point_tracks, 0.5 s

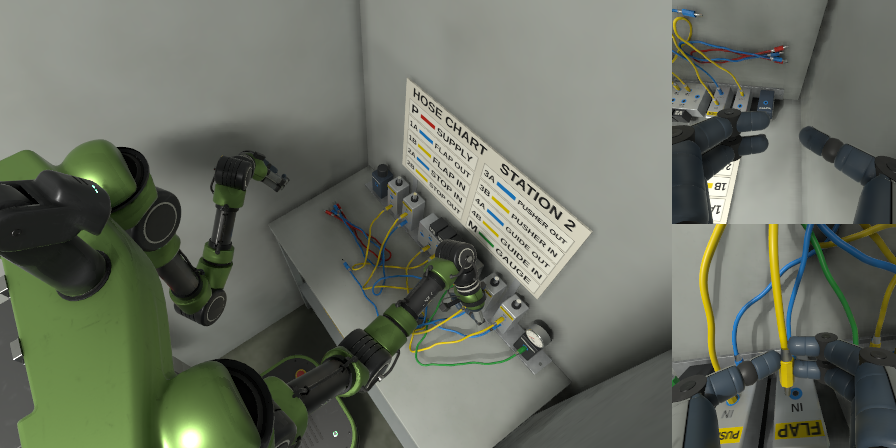R 362 238 1193, 16 49 85, -49 -71 50, 5, tips 0 -10 128, 12 11 130, -12 12 130. L -165 -143 1261, 56 14 82, -54 -69 48, 24, tips 0 21 130, 12 -20 131, -12 -20 131. Base. Camera 1277, -10 -52 -85
0: (468.7, 292.9, 1.090)
1: (467.1, 311.7, 1.187)
2: (461.4, 304.4, 1.199)
3: (0.000, -0.010, 0.128)
4: (0.012, 0.011, 0.130)
5: (-0.012, 0.012, 0.130)
10: (250.2, 164.7, 1.163)
11: (275.8, 170.0, 1.272)
12: (283.0, 179.5, 1.251)
13: (0.000, 0.021, 0.130)
14: (0.012, -0.020, 0.131)
15: (-0.012, -0.020, 0.131)
base: (0.000, 0.000, 0.000)

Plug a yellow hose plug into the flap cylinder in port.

0: (474.4, 290.3, 1.115)
1: (470.3, 308.8, 1.212)
2: (465.2, 303.4, 1.222)
3: (0.000, 0.005, 0.117)
4: (0.012, -0.001, 0.123)
5: (-0.012, -0.001, 0.123)
10: (250.2, 164.6, 1.163)
11: (275.8, 170.0, 1.272)
12: (283.0, 179.5, 1.251)
13: (0.000, 0.022, 0.130)
14: (0.012, -0.021, 0.131)
